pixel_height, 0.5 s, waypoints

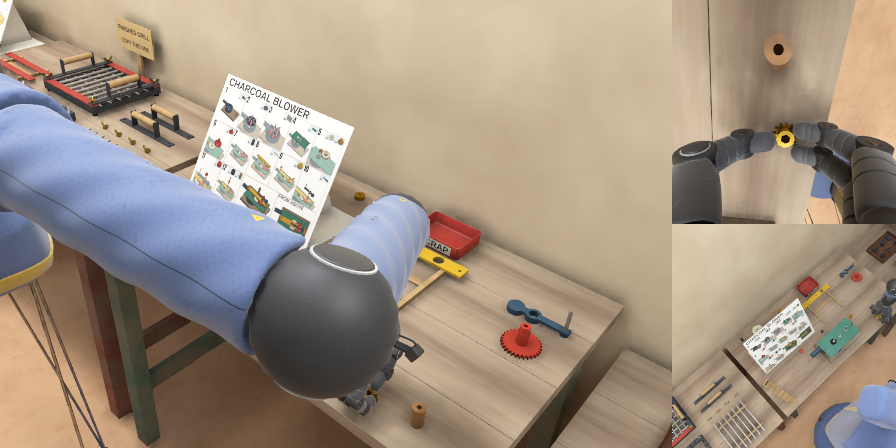R 90 874 777, 0 100 0, -62 0 -79, 18, tips 0 -21 158, 15 19 160, -15 19 160. Base. Camera 889, 2 56 83, 100 -4 0

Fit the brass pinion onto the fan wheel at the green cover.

R368393013500500500501t500499500i500501500m500501500
